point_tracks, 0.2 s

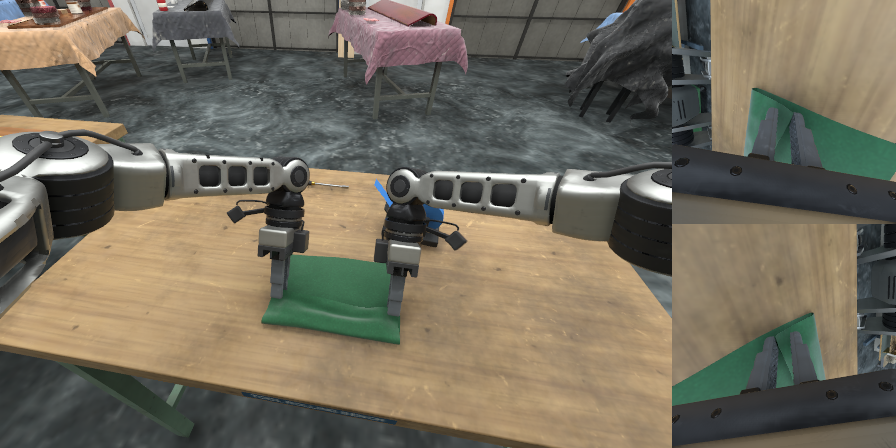R 102 144 502, -10 98 16, -15 14 -98, 16. L -105 120 526, -10 98 16, 14 -15 98, 16. Base. Camera 1318, 0 -73 -68
0: (402.0, 238.1, 0.483)
1: (392.3, 300.0, 0.520)
2: (393.4, 308.7, 0.485)
10: (282.8, 224.0, 0.507)
11: (281.5, 284.1, 0.544)
12: (274.9, 291.2, 0.509)
base: (0.000, 0.000, 0.000)

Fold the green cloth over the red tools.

0: (401.8, 239.5, 0.479)
1: (392.2, 301.9, 0.516)
2: (393.3, 310.5, 0.481)
10: (281.9, 224.6, 0.503)
11: (280.6, 285.3, 0.539)
12: (274.2, 292.3, 0.505)
